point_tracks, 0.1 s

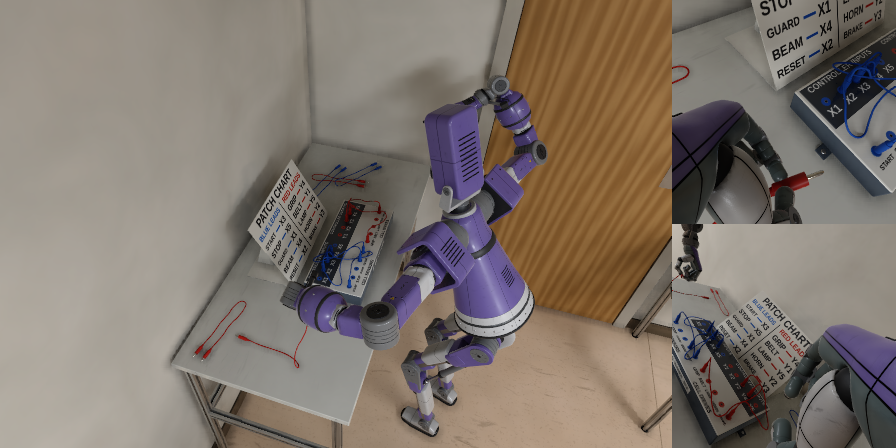R 442 -348 1840, -25 74 62, -93 0 -37, 11, tips 17 28 106, 18 65 108, 6 44 74, -10 40 66. L -53 260 1606, 65 43 63, 64 15 -75, 0, tips 18 -34 106, 19 -55 108, 6 -45 62, -10 -44 56. Base. Camera 1466, -1 -71 -70
0: (466.4, 101.6, 1.766)
1: (456.5, 130.6, 1.846)
2: (449.5, 129.9, 1.835)
3: (0.017, 0.028, 0.106)
4: (0.018, 0.065, 0.108)
5: (0.006, 0.044, 0.074)
6: (-0.010, 0.040, 0.066)
10: (293.1, 289.8, 1.530)
11: (320.7, 303.3, 1.598)
12: (316.9, 301.6, 1.614)
13: (0.018, -0.034, 0.106)
14: (0.019, -0.055, 0.108)
15: (0.006, -0.045, 0.062)
16: (-0.010, -0.044, 0.056)
base: (0.000, 0.000, 0.000)

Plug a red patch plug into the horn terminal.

0: (466.4, 101.6, 1.766)
1: (456.5, 130.6, 1.846)
2: (449.5, 129.9, 1.834)
3: (0.018, 0.027, 0.107)
4: (0.017, 0.065, 0.107)
10: (299.2, 272.1, 1.574)
11: (323.3, 288.2, 1.645)
12: (320.4, 285.2, 1.661)
13: (0.019, -0.042, 0.102)
14: (0.021, -0.047, 0.103)
16: (-0.010, -0.043, 0.056)
